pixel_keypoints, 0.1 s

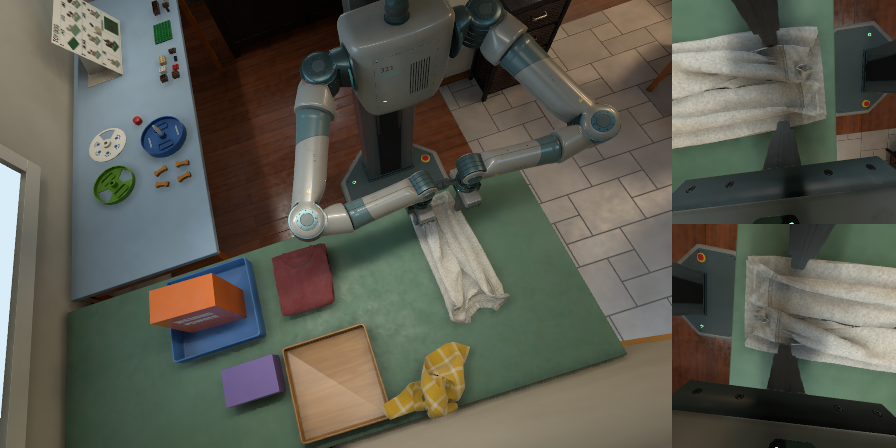R 283 -11 1281, 15 37 92, 29 87 -40, 0. L 423 -59 1277, 17 38 91, -29 -87 41, 0. Base. Camera 1244, -16 -37 -91

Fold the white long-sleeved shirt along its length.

R582473501579490501581498501 L626449502618467503623479500 B500500500
